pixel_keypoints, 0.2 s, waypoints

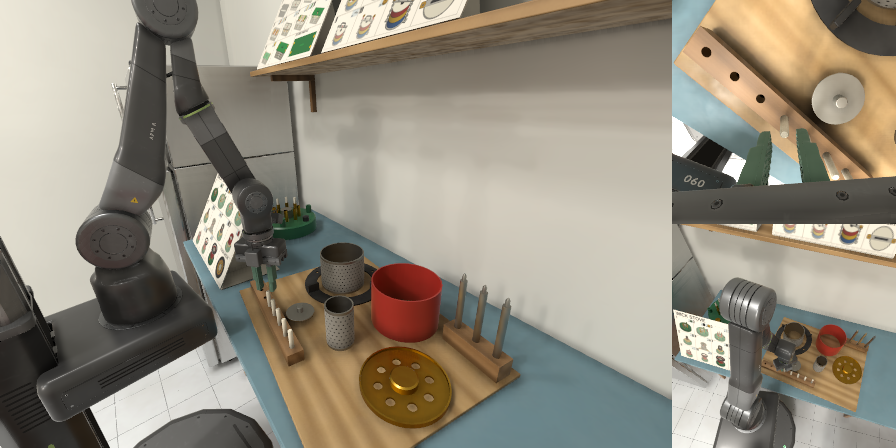R -171 150 755, 4 92 39, 97 6 -25, 24. Base. Camera 520, -4 -92 -39

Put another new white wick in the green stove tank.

R424532509 B500500500
